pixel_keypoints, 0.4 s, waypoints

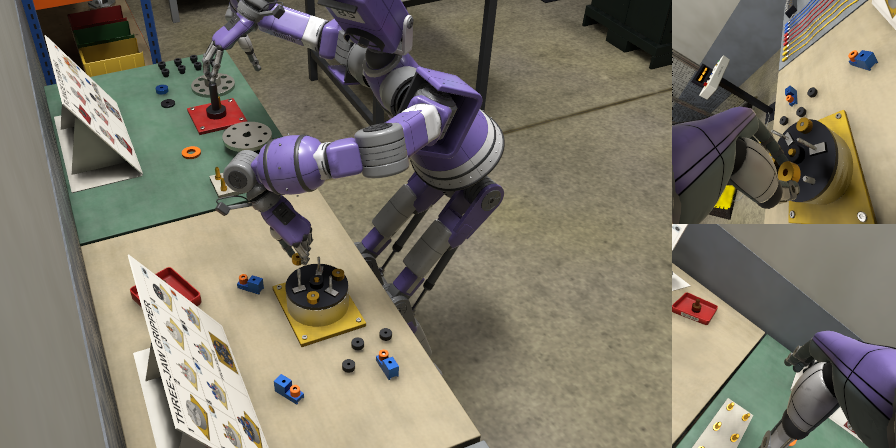R -246 -368 1834, 2 77 64, -90 29 -32, 96, tips 15 -12 123, 21 106 124, 4 106 125, -13 107 122. L -83 69 1621, 18 63 75, -74 -41 53, 11, tips 15 -30 124, 15 -66 125, 7 -45 62, -10 -43 56. Base. Camera 1211, -2 -77 -64

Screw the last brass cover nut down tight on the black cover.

R393204500 L448502506458551504465557508t502485495i503515495m500500500r500500500 B500500500
